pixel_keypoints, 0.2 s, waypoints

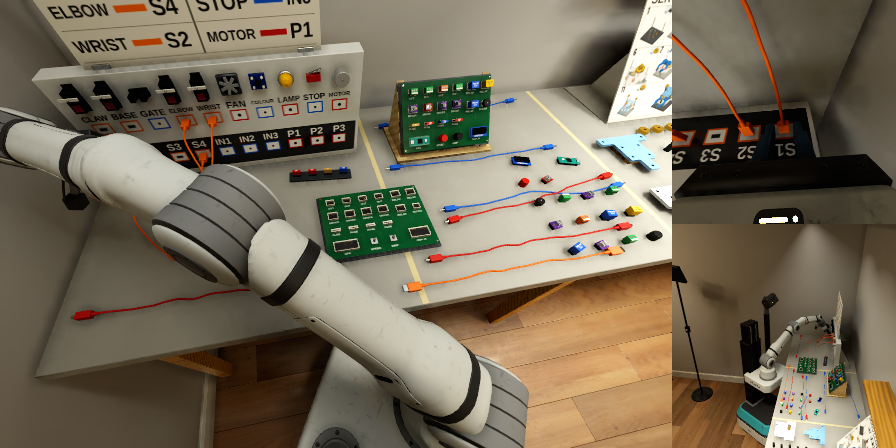R -467 -132 610, -11 -5 99, -98 15 -10, 25. Base. Head 21 56. Camera 498, 0 -56 -83

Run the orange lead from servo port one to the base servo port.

R225385393288403415265406414 B501500500 E500500
